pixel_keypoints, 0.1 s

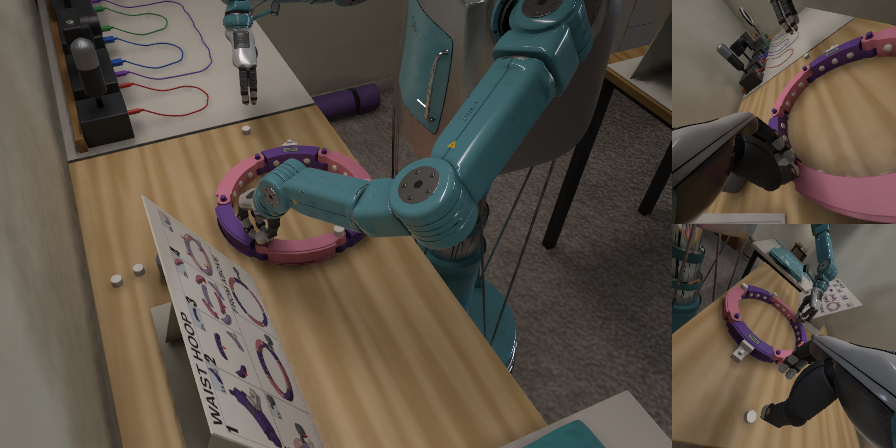R -195 -306 1405, 0 71 71, 10 70 -70, 53, tips 15 13 125, 21 80 125, 4 81 126. L -138 18 1176, 2 71 71, 71 49 -51, 9, tips 16 -35 124, 21 -54 124, 3 -62 126. Base. Camera 897, 0 -71 -70

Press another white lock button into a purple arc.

R409229500414288498414312502t500500500i500500500m500500500 L420444501431517503424510499t501485495i499506498m501511496 B500500500
